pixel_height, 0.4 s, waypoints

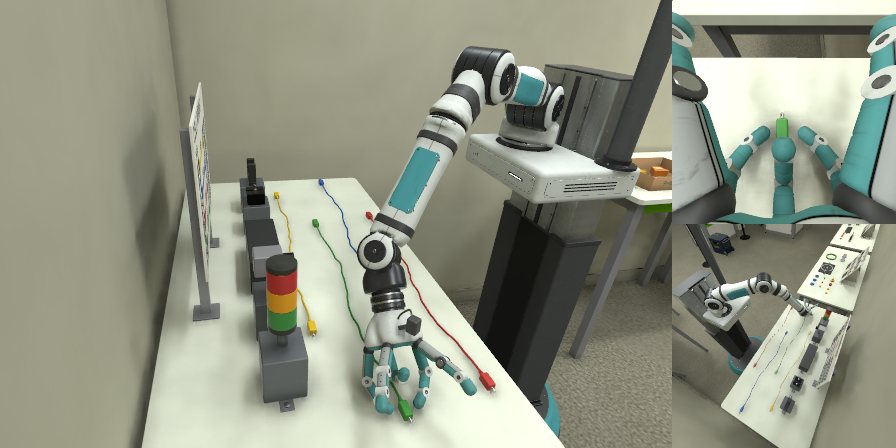R 142 573 482, 17 71 -68, -71 57 41, 95, tips 0 -119 127, 112 -36 129, 16 22 147, 12 -17 93, -25 -8 147. Base. Camera 597, 2 46 89, 100 -5 0

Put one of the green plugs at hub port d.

R404403018500499500500t500501500i500500501m500499500r500500500l500500500 B500500500
